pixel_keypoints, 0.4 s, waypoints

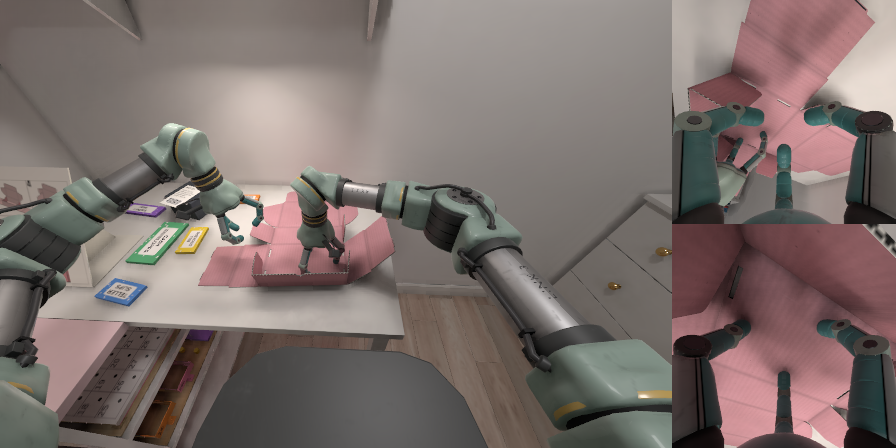R -52 101 638, -1 75 67, -100 1 -3, 84, tips 0 -50 147, 43 25 147, -44 25 147. L -242 20 603, 25 73 63, -85 -14 50, 49, tips 0 32 134, 28 -16 133, -28 -16 133. Base. Camera 517, 0 -75 -66

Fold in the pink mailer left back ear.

R479510512501555510461556511t500499501i502505500m494505500 L394451660407505616429491664t500501500i500500500m499500500 B500500500
